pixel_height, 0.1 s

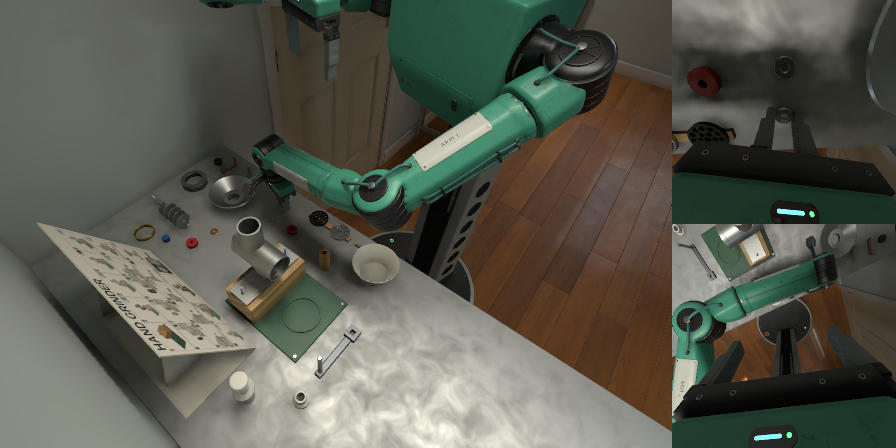R -39 354 686, 0 100 0, -58 0 81, 110. L -142 843 767, 7 100 5, -58 0 81, 21. Base. Camera 864, 1 77 63, 100 -2 0

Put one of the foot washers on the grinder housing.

R311058511 L281191070500500500479 B500500500
